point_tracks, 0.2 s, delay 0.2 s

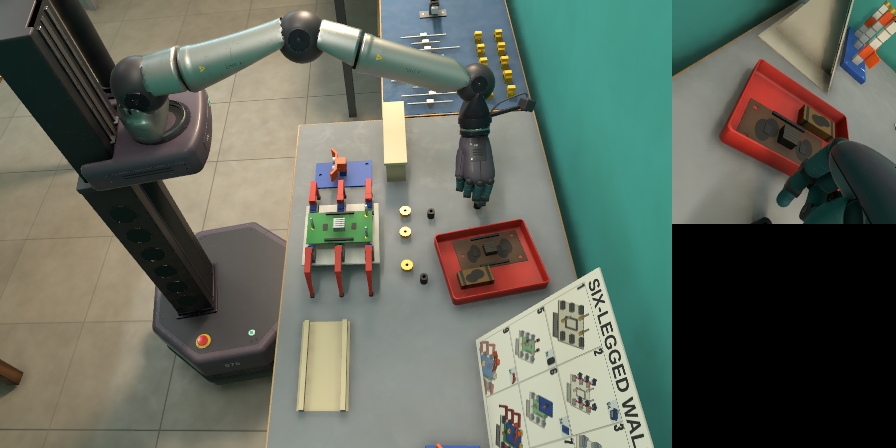R 308 -65 1143, 11 58 81, -3 81 -58, 17, tips 15 24 124, 15 69 126, 7 43 74, -10 40 66, -22 39 60. Base. Camera 972, -12 -57 -81
0: (484.3, 154.9, 1.046)
1: (477.1, 186.3, 1.154)
2: (479.2, 199.7, 1.132)
3: (0.015, 0.024, 0.124)
4: (0.015, 0.069, 0.126)
5: (0.007, 0.043, 0.074)
6: (-0.010, 0.040, 0.066)
7: (-0.022, 0.039, 0.060)
base: (0.000, 0.000, 0.000)

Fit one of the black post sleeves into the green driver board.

0: (483.7, 163.4, 1.066)
1: (476.5, 193.1, 1.173)
2: (478.5, 206.4, 1.153)
3: (0.015, 0.025, 0.124)
6: (-0.010, 0.041, 0.066)
